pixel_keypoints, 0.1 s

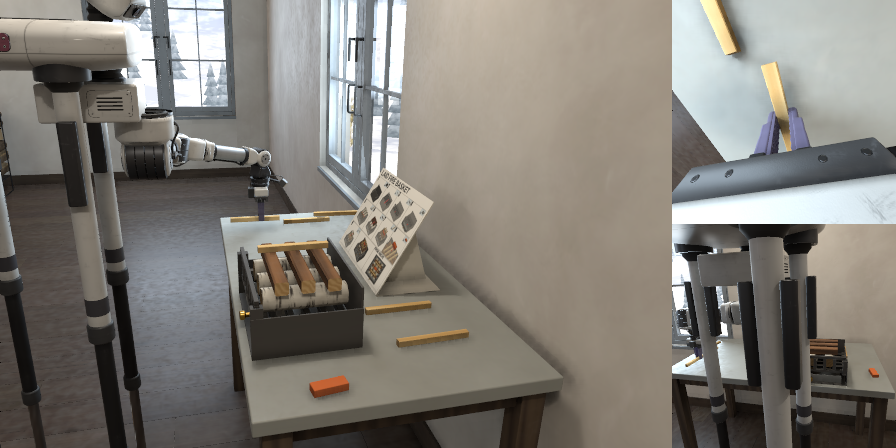R -277 -27 1993, -2 95 33, 20 32 -92, 15. Base. Camera 1424, 2 -95 -32

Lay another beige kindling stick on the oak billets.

R424433496424479494424481499 B500500500
